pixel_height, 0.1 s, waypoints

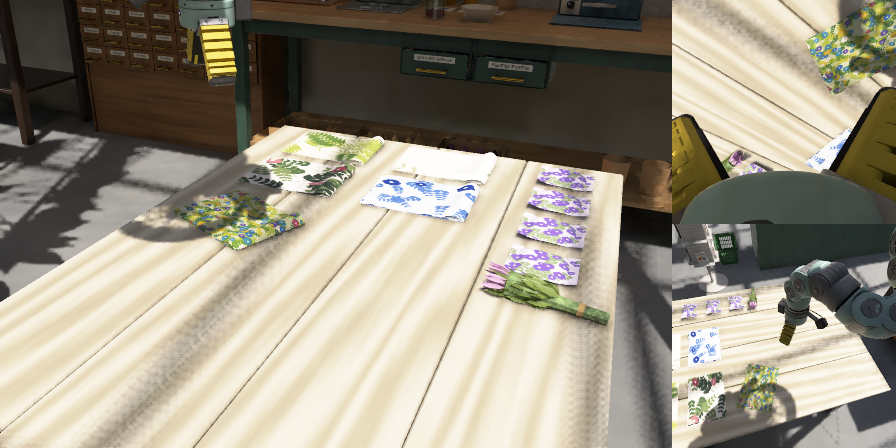R -164 214 894, 0 100 0, -38 0 92, 87. Camera 513, 1 44 90, 100 -2 0

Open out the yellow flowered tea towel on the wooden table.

R210073299500500500485
